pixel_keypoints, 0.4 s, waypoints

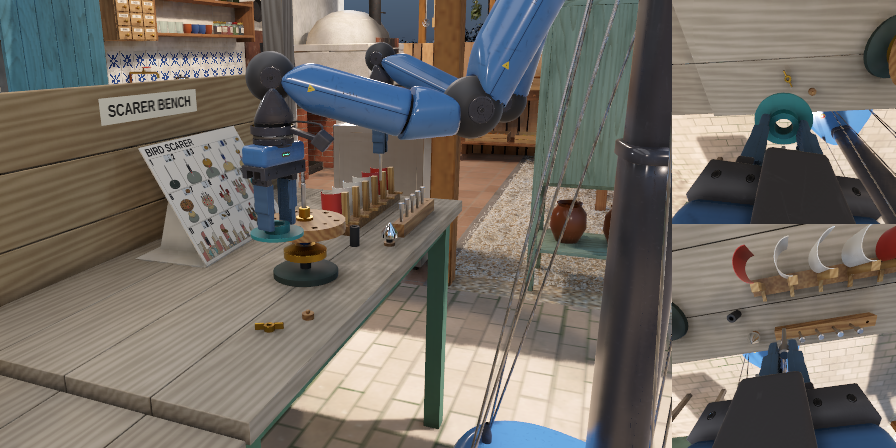R 114 -195 1560, 2 96 28, 37 -27 89, 14. L -95 -7 976, 2 96 27, 60 -23 77, 40. Base. Camera 464, -2 -96 -27

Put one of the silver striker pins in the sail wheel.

R507313421506390424510388421 L437381500451487496430497504 B500500500
